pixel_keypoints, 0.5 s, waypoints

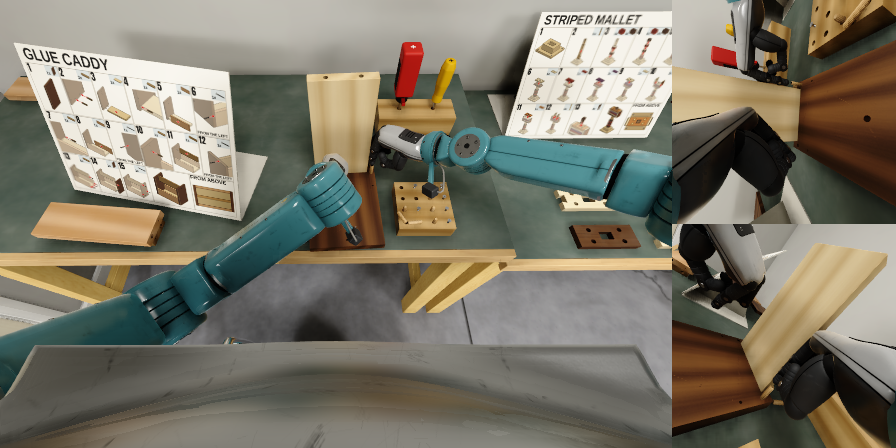R 87 -144 666, -37 24 90, -67 -74 -7, 0, tips 21 45 80, 18 48 124, 6 44 75. L -44 -79 608, -48 17 86, -46 79 -42, 0, tips 21 -44 80, 18 -45 123, 6 -44 74. Base. Head 0 62. Camera 1384, 0 -47 -88

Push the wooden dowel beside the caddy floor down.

R567366509540411508534401508t500500500i500500500m500500500 L507412500t501499500i500498500m499500501 B500500500
